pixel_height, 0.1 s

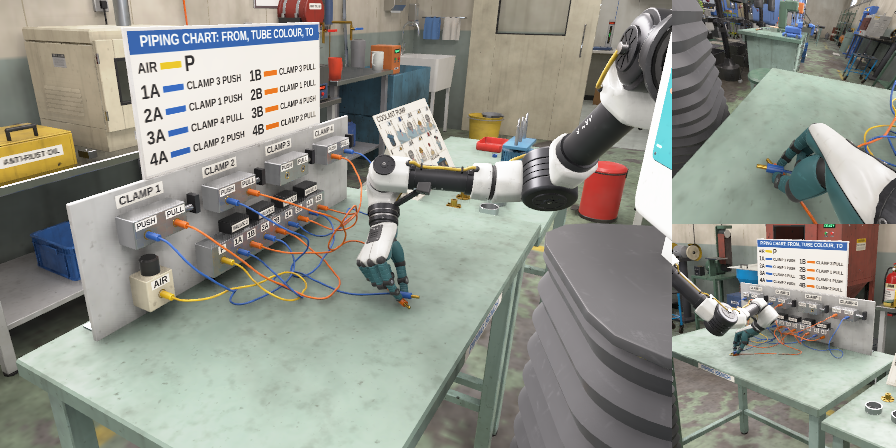R 126 504 876, 39 88 -29, -59 0 -80, 1, tips 16 34 124, 16 56 126, 6 44 66, -10 41 59, -21 40 53. Base. Camera 528, 0 38 92, 100 -1 0

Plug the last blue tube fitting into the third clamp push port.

R398291024500500500499t502514496i503487495m500500497r500501499l500501498 B500500500
